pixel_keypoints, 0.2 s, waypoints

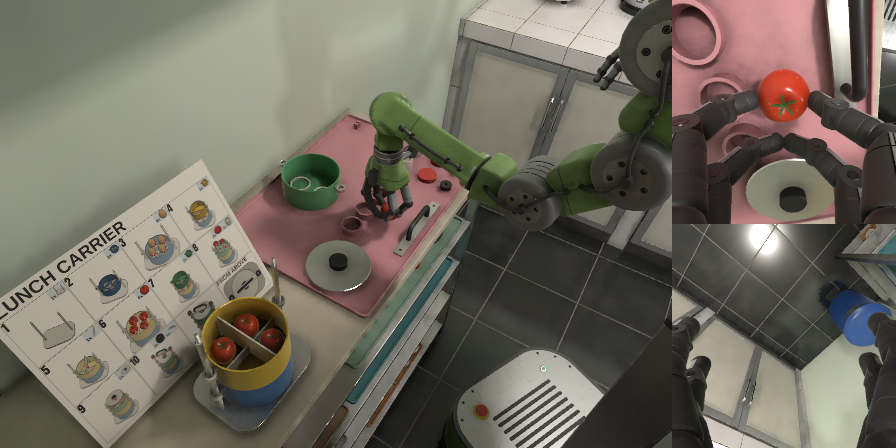R 726 -357 1260, 0 70 72, -99 8 -8, 126, tips 18 -74 147, 18 74 147, -18 74 147, -18 -74 147. L 109 -30 1138, 2 71 70, 66 52 -55, 35, tips 19 24 147, 18 -26 147, -18 -7 142, -18 7 142. Base. Camera 859, 0 -69 -72

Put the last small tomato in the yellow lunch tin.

R812214500i500500500m500500500r500500500 L551407490555479494542465487t500485495i500523492m500502499r500498499 B500500500
